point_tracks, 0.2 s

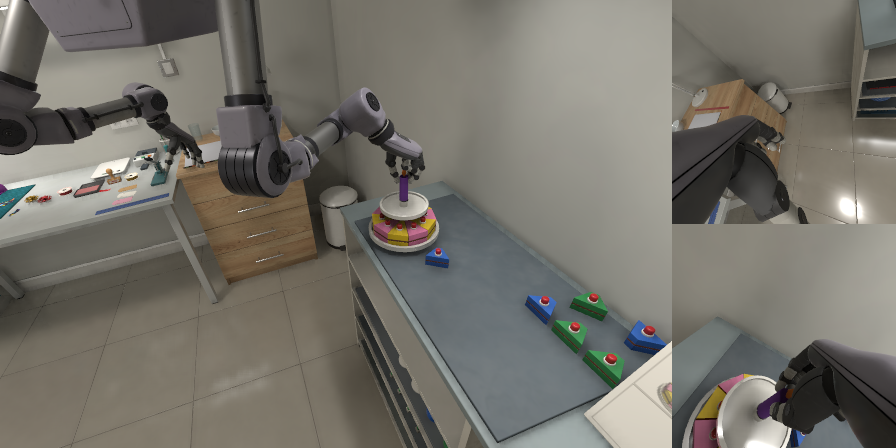R 177 -122 838, 10 80 59, 99 -16 5, 14, tips 16 32 124, 22 60 125, 5 63 125, -12 42 56, -28 39 51. L -486 -187 1022, -9 94 34, -51 25 -82, 96, tips 15 12 123, 26 -105 124, 5 -106 125, -16 -106 122, -40 -102 103. Base. Camera 604, -11 -81 -58
0: (403.5, 132.2, 0.767)
1: (396.0, 177.4, 0.837)
2: (408.7, 175.4, 0.839)
3: (0.016, 0.032, 0.124)
4: (0.022, 0.060, 0.125)
5: (0.005, 0.063, 0.125)
6: (-0.012, 0.042, 0.056)
7: (-0.028, 0.039, 0.051)
10: (180.5, 125.8, 0.982)
11: (166.1, 166.6, 0.974)
12: (198.9, 163.0, 1.070)
13: (0.015, 0.012, 0.123)
14: (0.026, -0.105, 0.124)
15: (0.005, -0.106, 0.125)
16: (-0.016, -0.106, 0.122)
17: (-0.040, -0.102, 0.103)
base: (0.000, 0.000, 0.000)

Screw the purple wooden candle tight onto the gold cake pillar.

0: (403.8, 132.6, 0.767)
1: (399.1, 176.6, 0.841)
2: (406.8, 177.1, 0.834)
3: (0.016, 0.048, 0.120)
4: (0.021, 0.052, 0.122)
5: (0.005, 0.052, 0.121)
6: (-0.011, 0.041, 0.057)
7: (-0.027, 0.039, 0.051)
10: (180.5, 125.9, 0.981)
11: (166.2, 166.8, 0.974)
12: (199.0, 163.2, 1.069)
